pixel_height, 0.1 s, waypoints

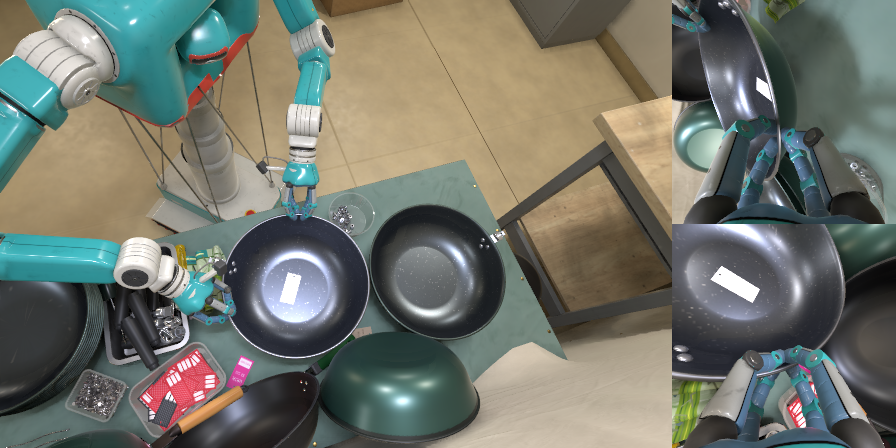R -112 845 136, 67 70 -26, -44 10 -89, 0, tips 0 -5 122, 6 0 122, 0 9 123, -12 0 122. L 26 843 363, 0 68 -74, -71 52 48, 3, tips 0 3 122, 15 0 122, 0 -13 122, -7 0 123. Camera 987, 12 92 37, 99 -13 0

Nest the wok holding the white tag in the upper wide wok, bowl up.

R245300204500500500501t498527476i467500467m498463463r538500465 L317199206500500500497t499473475i465500471m499536468r538500460
